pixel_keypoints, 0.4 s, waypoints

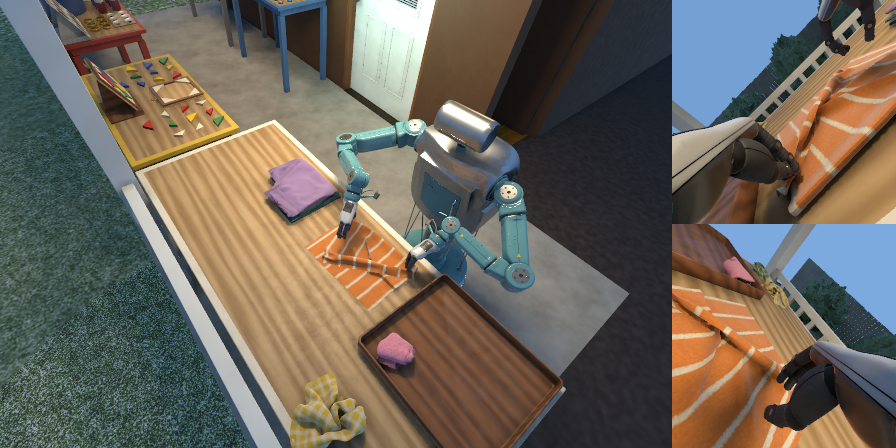R 39 33 1400, -9 71 70, -41 61 -68, 34, tips 15 22 125, 21 71 125, 4 71 125. L 282 168 1351, -31 75 58, 74 -20 65, 0, tips 14 -47 124, 24 -46 124, 3 -49 126. Base. Camera 1970, 4 -64 -77

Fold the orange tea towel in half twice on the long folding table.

R505499467505520476501539471t500500500i500499500m500500501 L585530500t504482492i496509496m501509495
